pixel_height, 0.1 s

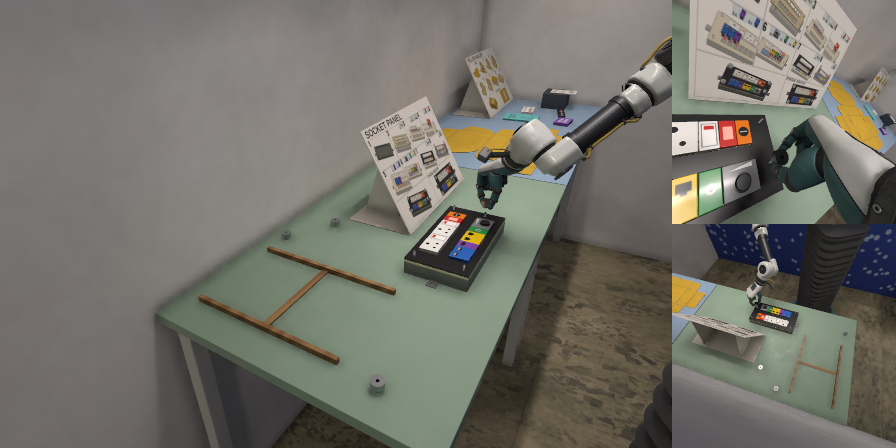R 370 511 1012, 0 100 1, -27 0 96, 8, tips 18 31 124, 18 64 125, 7 45 63, -10 43 56, -22 42 51. Base. Camera 599, -2 48 87, 100 4 0

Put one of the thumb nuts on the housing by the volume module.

R487203079500501501492t503528489i502472488m500499500r500500500l500500500 B500500500
